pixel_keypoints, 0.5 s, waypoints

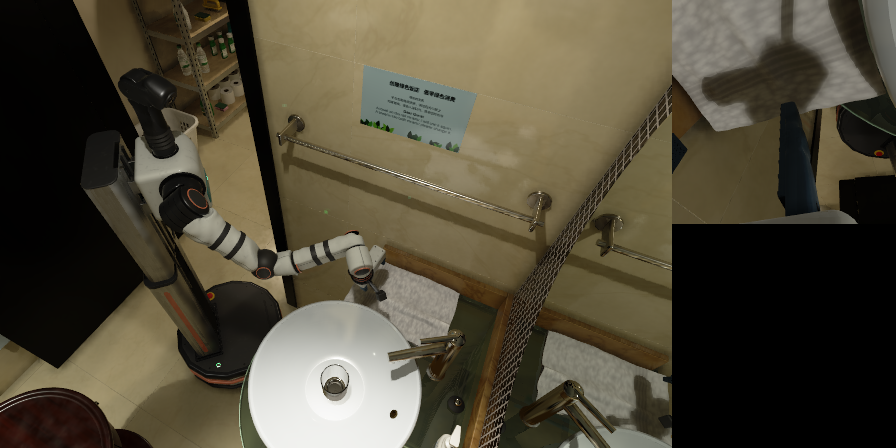R 93 201 1225, 14 47 87, -57 75 -32, 96. Camera 1180, 0 -64 -77

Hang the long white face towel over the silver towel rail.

R526557531533569525522608508
